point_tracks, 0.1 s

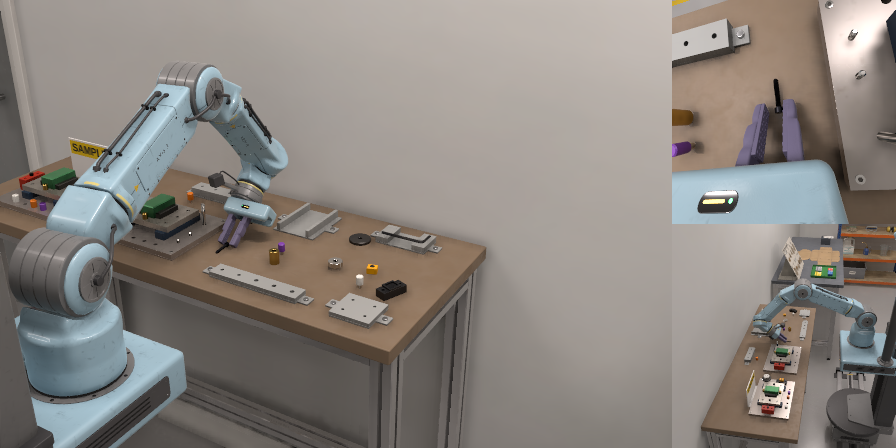R -225 30 1616, -38 87 -32, -87 -21 45, 18. Base. Camera 743, 0 -90 -43
0: (249.2, 187.6, 1.655)
1: (232.3, 239.7, 1.608)
2: (217.5, 235.6, 1.625)
base: (0.000, 0.000, 0.000)

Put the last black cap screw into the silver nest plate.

0: (249.3, 187.9, 1.653)
1: (231.6, 239.9, 1.607)
2: (218.3, 236.2, 1.622)
